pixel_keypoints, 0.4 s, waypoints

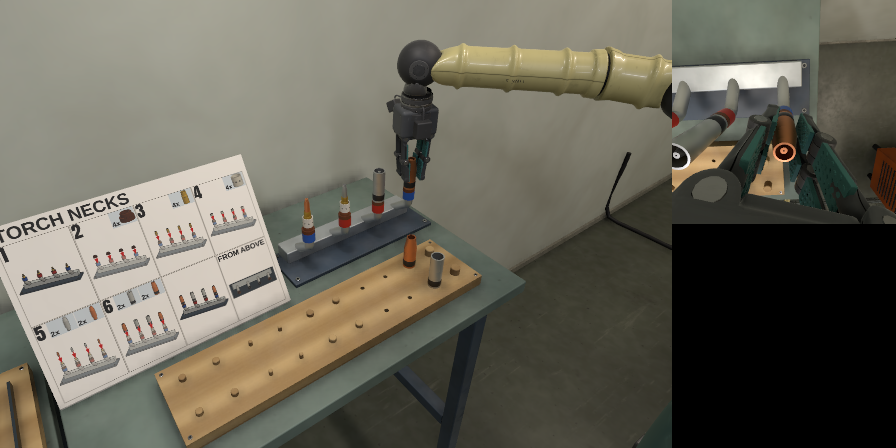R 166 -122 1039, 2 81 58, 96 -17 20, 22. Camera 643, -2 -81 -58

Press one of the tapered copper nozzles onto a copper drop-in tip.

R578339498560418496586413500
